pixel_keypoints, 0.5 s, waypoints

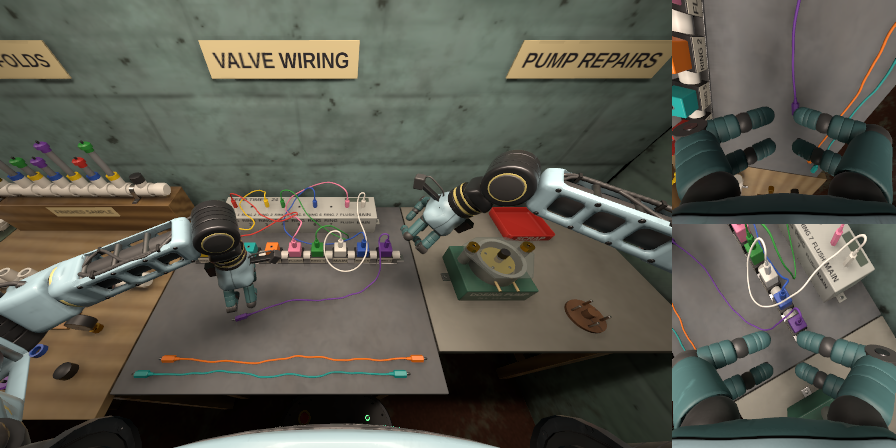R 166 16 516, -43 38 82, 50 -65 57, 22, tips 19 -19 109, 19 19 109, -19 19 109, -19 -19 109. L -208 153 521, -7 67 74, 26 73 -63, 16, tips 19 16 109, 19 -16 109, -19 -16 109, -19 16 109. Base. Head 0 49. Camera 590, 0 -66 -75

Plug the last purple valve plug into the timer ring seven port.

R615474500568520496573499504t500499500i500500500m500501500r500500500 L408597596399647546399621552t500501500i500500500m500500500r500500501 B500500500
